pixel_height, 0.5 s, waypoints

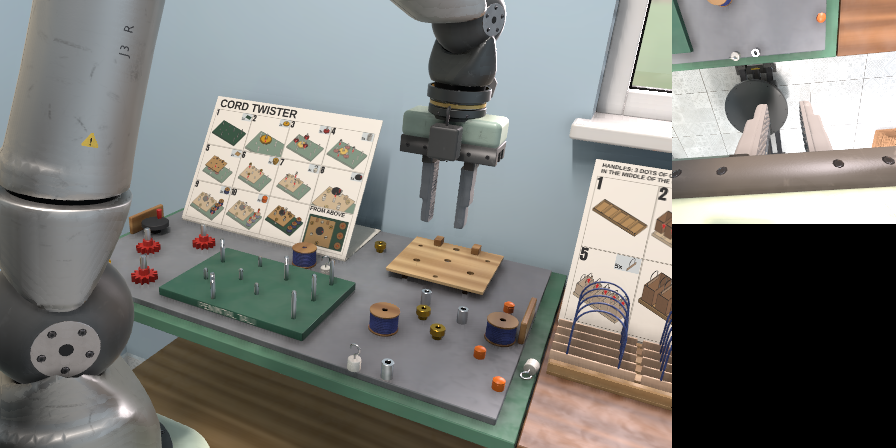R 142 251 667, 0 100 0, 89 0 -45, 30. Base. Camera 539, 2 38 93, 100 -5 0

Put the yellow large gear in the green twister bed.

R315207253500500500501 B500500500
